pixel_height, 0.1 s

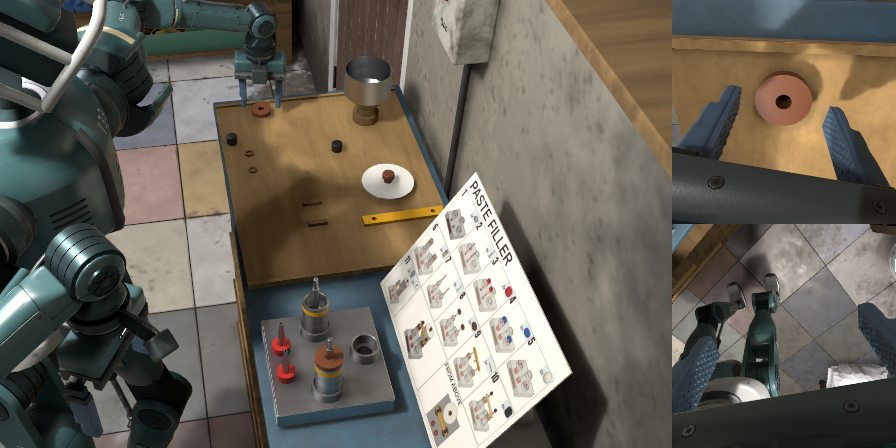R -227 838 567, 0 100 0, -30 0 -95, 110. L -134 1181 1570, -2 100 -1, 100 2 1, 66. Base. Camera 1227, 2 71 71, 100 -3 0

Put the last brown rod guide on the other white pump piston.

R117383389 L261105031500500500500
